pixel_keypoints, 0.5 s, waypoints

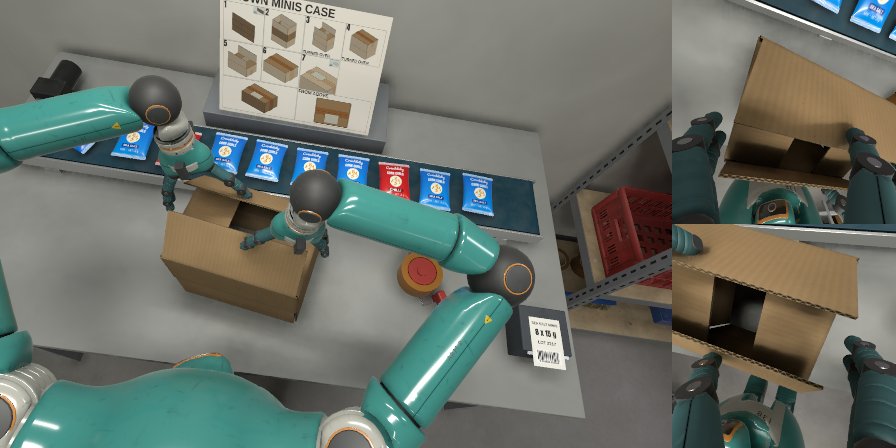R -93 42 754, -28 35 90, 96 5 28, 126, tips 0 -78 144, 12 74 147, -12 75 147. L -255 -53 779, 5 55 83, 100 -10 0, 126, tips 0 78 144, 12 -75 146, -12 -74 147. Base. Camera 1745, 11 -46 -88

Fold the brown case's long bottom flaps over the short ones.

R461512561425532577491531547t500513504i500499500m500500500 L355421553400485545332486525t500487504m500500500 B500500500
